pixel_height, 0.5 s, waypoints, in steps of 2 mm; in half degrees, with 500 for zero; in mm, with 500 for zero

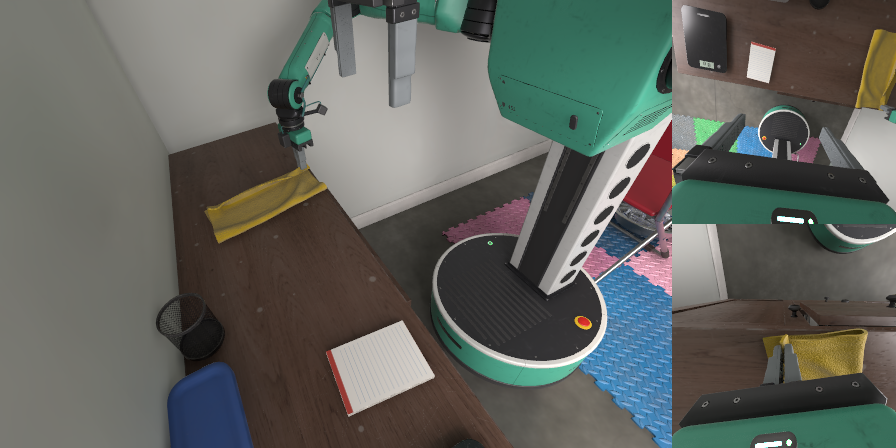R -166 508 814, 0 100 -1, 58 -1 -82, 4. L 22 128 369, 0 100 -2, -41 2 91, 110. Camera 1342, -8 68 73, 99 12 0

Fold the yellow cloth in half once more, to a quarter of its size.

R301165413500500500497 L369076607500500500500
